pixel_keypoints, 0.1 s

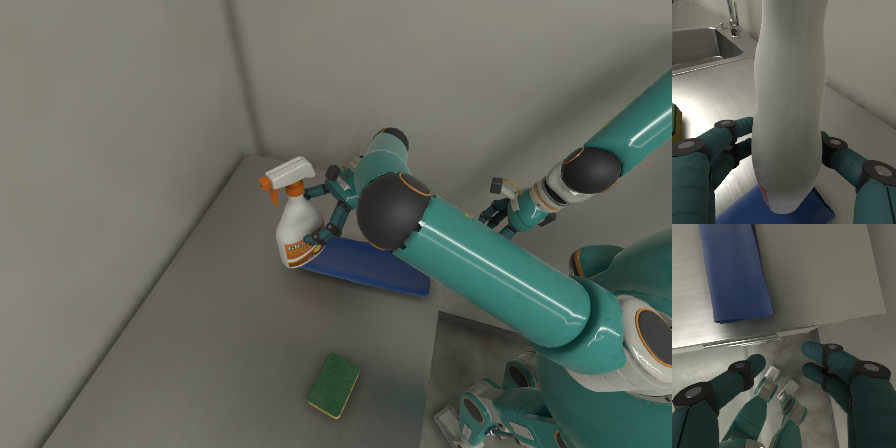R 307 22 722, -34 44 83, 41 -73 55, 34, tips 0 -26 145, 12 25 147, -12 25 146. L -65 5 705, -73 67 9, -56 -67 49, 50, tips 0 34 145, 12 -33 146, -12 -33 147. Camera 1620, 0 -61 -79

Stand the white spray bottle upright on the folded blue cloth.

R691473500643531498648499503t500500500i500500500m500500500 L532436512485487499501513512t500470490i500523495m500524494
